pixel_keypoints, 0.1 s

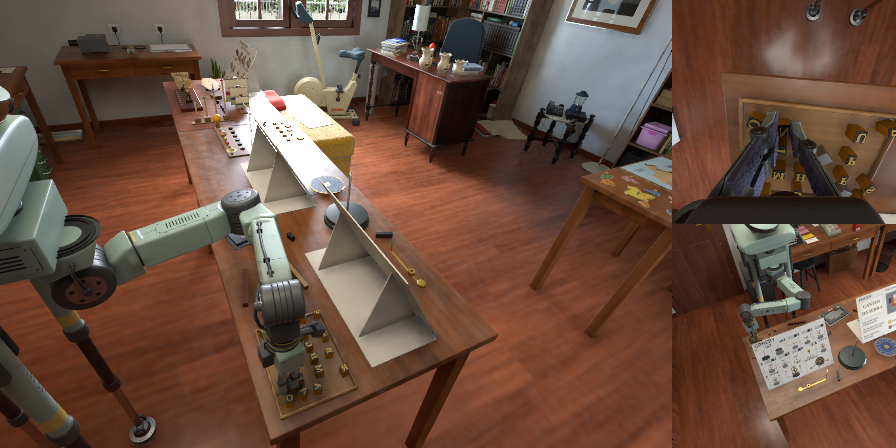R -107 326 735, -7 79 60, -50 -55 67, 14. Base. Camera 746, 6 -80 -60

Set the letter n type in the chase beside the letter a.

R447678496451737500446719494 B500500500
